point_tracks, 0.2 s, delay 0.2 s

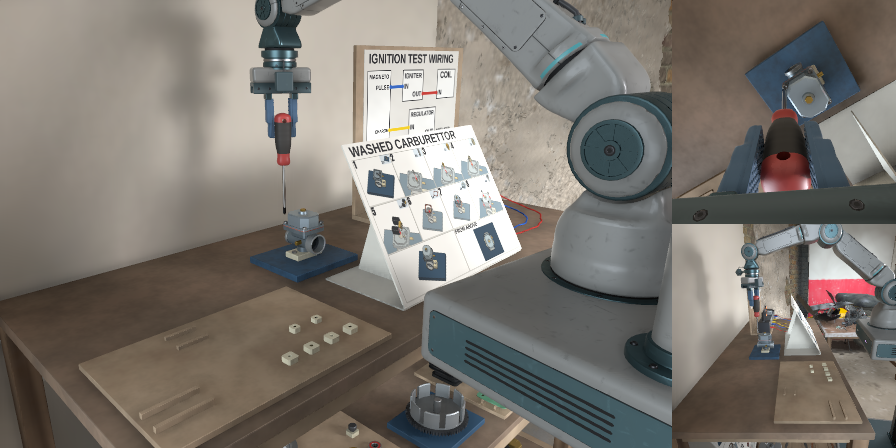R -107 -183 1050, 0 96 28, 96 -8 28, 31. Base. Camera 407, 0 -96 -30
0: (279.0, 66.8, 1.016)
1: (268.0, 130.6, 1.043)
2: (293.5, 129.7, 1.057)
base: (0.000, 0.000, 0.000)

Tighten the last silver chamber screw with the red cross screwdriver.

0: (284.5, 54.0, 1.000)
1: (280.8, 119.7, 1.018)
2: (293.2, 117.6, 1.052)
